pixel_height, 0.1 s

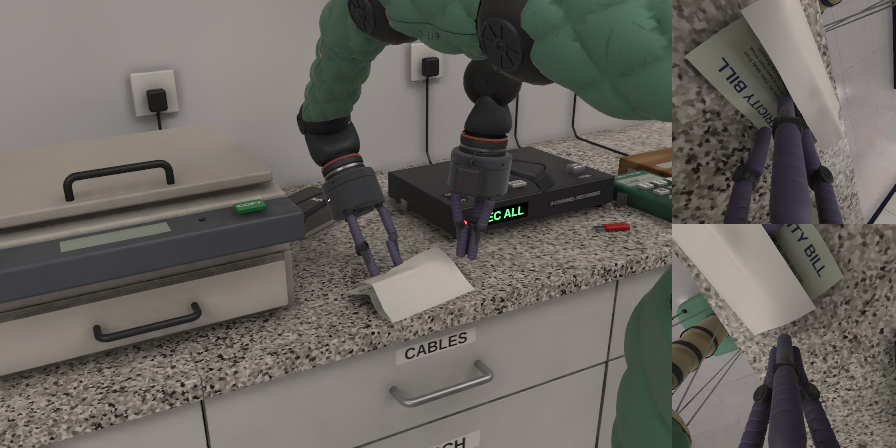R 174 407 882, -11 99 -4, -53 -2 84, 6. L 48 427 870, 31 82 -49, 44 -58 -69, 36. Camera 454, -2 38 93, 100 4 0

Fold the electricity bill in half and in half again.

R446244036502500512494 L381269025500500500501
